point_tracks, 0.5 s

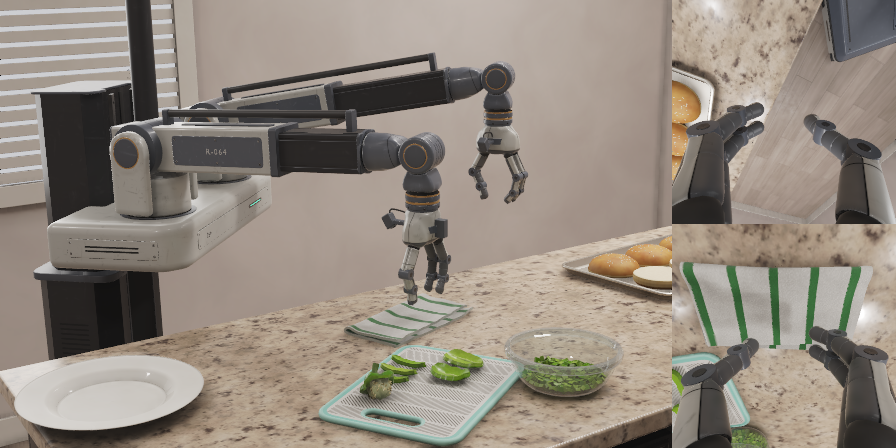R 154 116 1720, 3 97 25, 59 -22 78, 55, tips 0 -37 145, 12 35 146, -12 36 146. L 341 -64 2070, 3 97 24, -81 -12 58, 44, tips 0 31 145, 12 -30 146, -12 -30 147. Camera 1503, -3 -97 -24
0: (421.9, 222.7, 1.690)
1: (411.3, 294.7, 1.691)
2: (433.4, 282.9, 1.750)
3: (0.000, -0.037, 0.145)
4: (0.012, 0.035, 0.146)
5: (-0.012, 0.036, 0.146)
10: (496.8, 136.4, 2.041)
11: (482.9, 191.2, 2.088)
12: (510.1, 194.2, 2.052)
13: (0.000, 0.031, 0.145)
14: (0.012, -0.030, 0.146)
15: (-0.012, -0.030, 0.147)

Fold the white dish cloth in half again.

0: (418.4, 230.6, 1.693)
1: (407.2, 302.4, 1.695)
2: (431.0, 290.5, 1.752)
3: (0.000, -0.038, 0.145)
4: (0.012, 0.036, 0.146)
5: (-0.012, 0.036, 0.147)
10: (496.6, 136.6, 2.041)
11: (482.7, 191.4, 2.088)
12: (509.9, 194.4, 2.051)
